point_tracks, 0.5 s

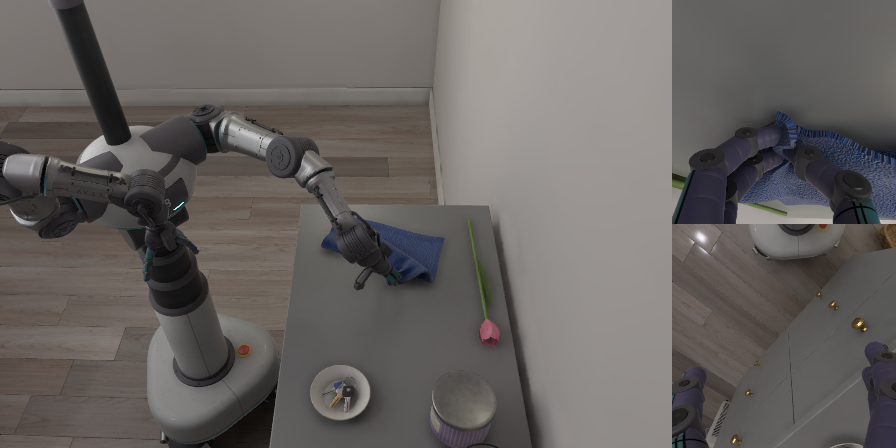R -304 70 1103, 4 69 72, 74 -50 44, 83, tips 0 -50 96, 8 49 97, -8 49 97. L 120 112 1270, 47 44 77, -61 -47 64, 0, tips 0 5 96, 8 -7 95, -8 -5 97. Camera 1009, -4 -69 -72
0: (152.6, 214.9, 1.017)
1: (144.8, 276.0, 1.080)
2: (193.3, 246.2, 1.126)
3: (0.000, -0.050, 0.096)
4: (0.008, 0.049, 0.097)
5: (-0.008, 0.049, 0.097)
10: (367.4, 253.0, 1.178)
11: (388.4, 273.2, 1.277)
12: (394.7, 278.2, 1.264)
13: (0.000, 0.005, 0.096)
14: (0.008, -0.007, 0.095)
15: (-0.008, -0.005, 0.097)

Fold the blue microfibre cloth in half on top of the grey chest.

0: (152.7, 215.0, 1.017)
1: (144.9, 276.1, 1.080)
2: (193.4, 246.3, 1.126)
10: (359.4, 205.9, 1.205)
11: (375.4, 244.4, 1.286)
12: (382.0, 247.3, 1.272)
13: (0.000, -0.026, 0.068)
14: (0.008, 0.014, 0.082)
15: (-0.008, 0.022, 0.078)
